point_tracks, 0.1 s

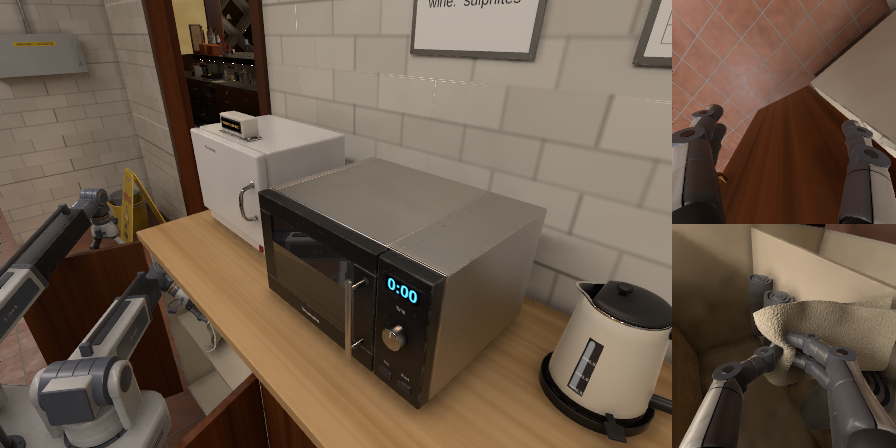R -419 318 1307, 81 59 -4, -45 65 61, 0, tips 0 -7 145, 12 10 147, -12 11 144. L -849 124 1448, 1 89 46, 100 2 -6, 126, tips 0 75 145, 12 -74 147, -12 -74 147. Camera 1520, -1 -89 -46
0: (185.6, 294.5, 1.312)
1: (214.0, 313.9, 1.301)
2: (212.5, 316.8, 1.313)
3: (0.000, -0.007, 0.145)
4: (0.012, 0.010, 0.147)
5: (-0.012, 0.011, 0.144)
10: (103.2, 227.6, 1.393)
11: (130.9, 255.9, 1.444)
12: (94.0, 255.0, 1.453)
13: (0.000, 0.075, 0.145)
14: (0.012, -0.074, 0.147)
15: (-0.012, -0.074, 0.147)

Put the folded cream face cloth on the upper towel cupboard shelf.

0: (193.7, 298.9, 1.310)
1: (218.6, 321.8, 1.287)
2: (217.3, 324.3, 1.300)
3: (0.000, 0.023, 0.125)
4: (0.012, -0.017, 0.132)
5: (-0.012, -0.009, 0.135)
10: (103.2, 227.7, 1.393)
11: (130.8, 255.9, 1.443)
12: (94.0, 255.0, 1.452)
